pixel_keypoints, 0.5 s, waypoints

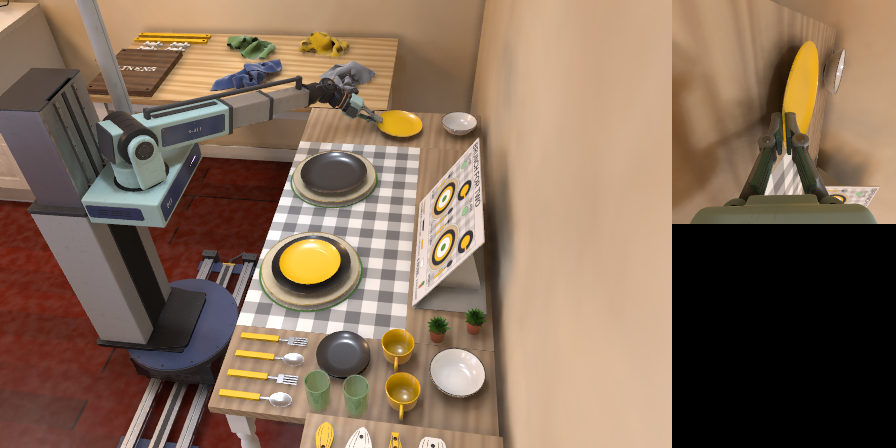R 158 -386 2088, 87 44 23, 47 -59 -65, 3. Camera 1181, -4 -73 -68

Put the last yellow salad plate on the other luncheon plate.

R510314493538336489539333492
